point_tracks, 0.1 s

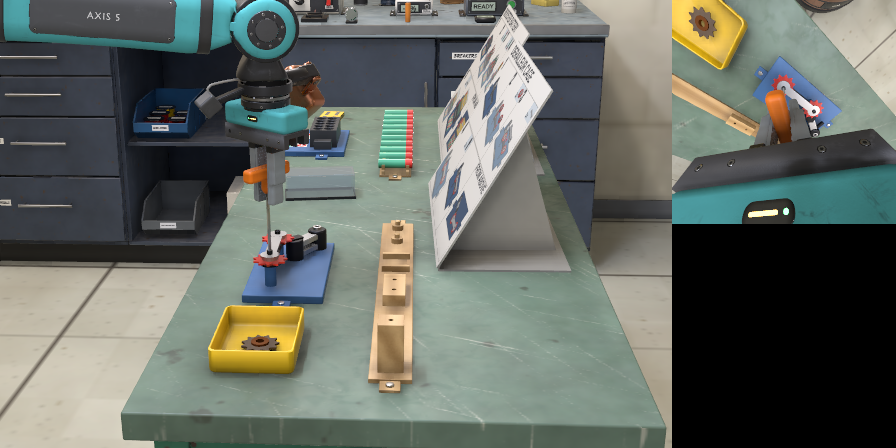R -90 -41 1382, 1 94 33, -74 -22 64, 16. Camera 556, -1 -94 -33
0: (264.7, 104.1, 1.342)
1: (277.1, 195.0, 1.371)
2: (258.2, 189.6, 1.394)

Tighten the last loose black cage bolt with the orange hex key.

0: (264.7, 104.2, 1.343)
1: (269.3, 194.7, 1.372)
2: (266.4, 190.4, 1.391)
